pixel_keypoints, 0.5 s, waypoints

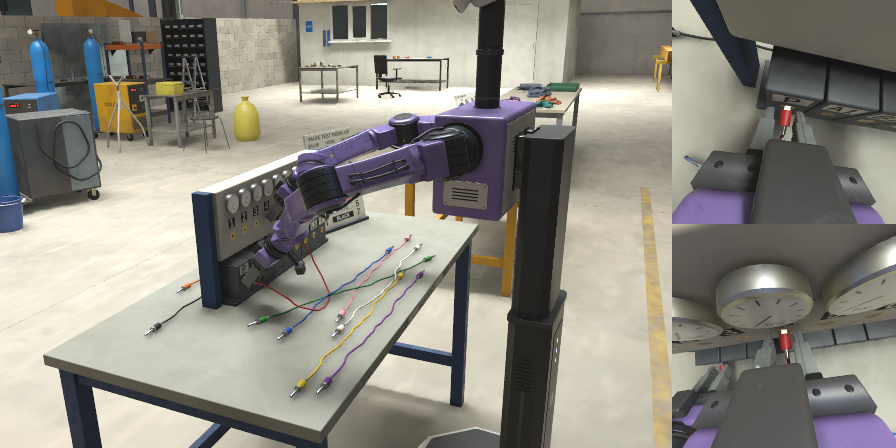R -189 -27 1834, -57 66 49, 42 -28 86, 29. L -238 154 1700, -57 66 49, 41 -29 86, 28. Base. Camera 729, -2 -95 -30

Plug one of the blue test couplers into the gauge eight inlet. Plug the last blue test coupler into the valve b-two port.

R470430486444474486452469486 L448515482430552482420562482
